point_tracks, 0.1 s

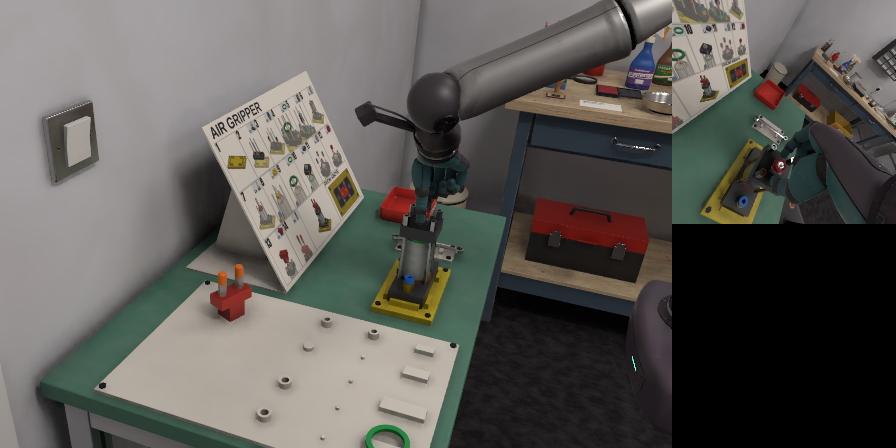R 142 -22 1020, -6 89 45, 34 -41 85, 17, tips 15 25 124, 15 69 125, 7 44 75, -10 40 66, -21 39 60. Base. Camera 588, 6 -89 -46
0: (433.5, 138.0, 0.966)
1: (421.3, 214.0, 1.004)
2: (426.3, 204.9, 1.036)
3: (0.015, 0.025, 0.124)
4: (0.015, 0.069, 0.125)
5: (0.007, 0.044, 0.075)
6: (-0.010, 0.040, 0.066)
7: (-0.021, 0.039, 0.060)
base: (0.000, 0.000, 0.000)

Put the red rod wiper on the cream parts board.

0: (433.6, 137.9, 0.966)
1: (421.7, 213.3, 1.006)
2: (426.1, 205.3, 1.034)
3: (0.015, 0.031, 0.124)
4: (0.015, 0.064, 0.125)
5: (0.006, 0.044, 0.075)
